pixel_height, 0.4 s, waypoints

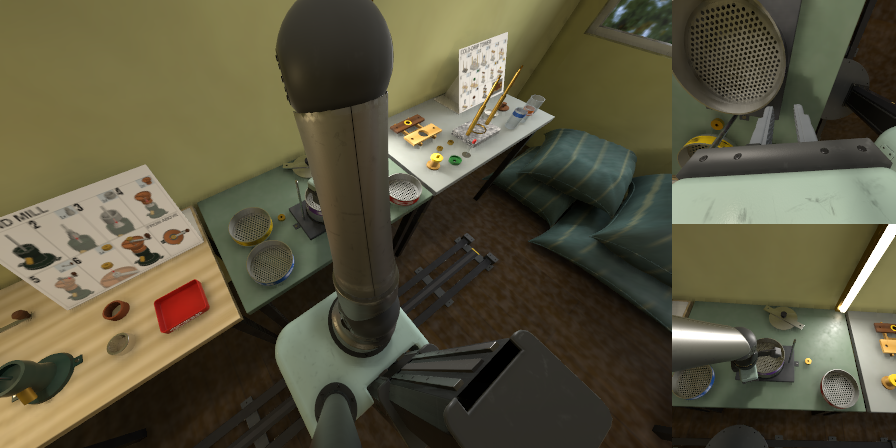R -28 601 444, 0 100 1, 77 1 -64, 26. Camera 731, 0 84 54, 100 0 0

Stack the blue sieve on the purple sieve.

R305228125499437500500
